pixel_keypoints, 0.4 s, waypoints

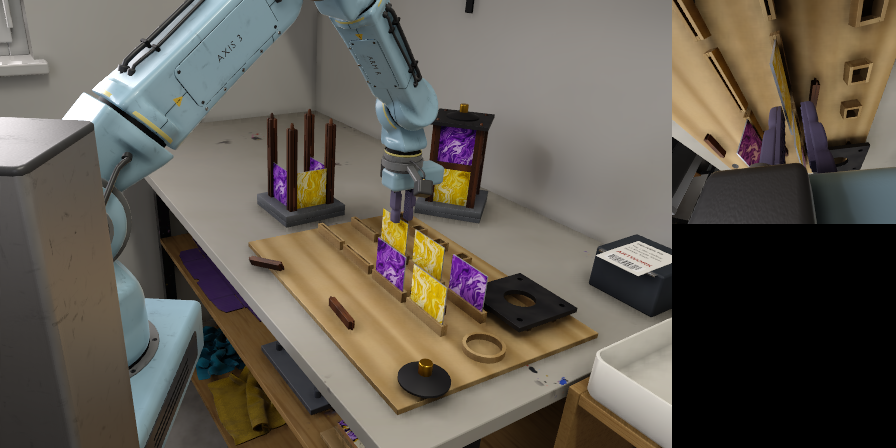R 109 -16 1026, -3 91 42, 88 -17 45, 16. Base. Camera 504, 3 -91 -42

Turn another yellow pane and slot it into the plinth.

R566387501556487504566483497 B500500500
